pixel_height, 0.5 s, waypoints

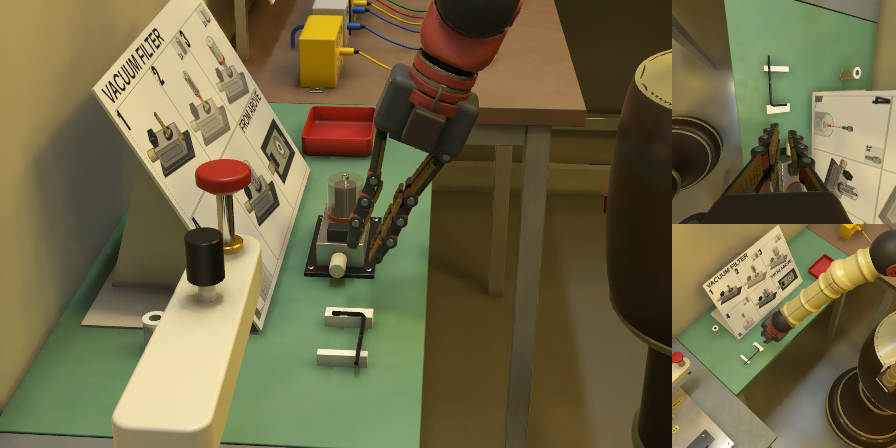R 30 528 1047, -37 93 4, -93 -37 8, 14. Camera 616, 0 44 90, 100 1 0

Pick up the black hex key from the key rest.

R394310044505500559500
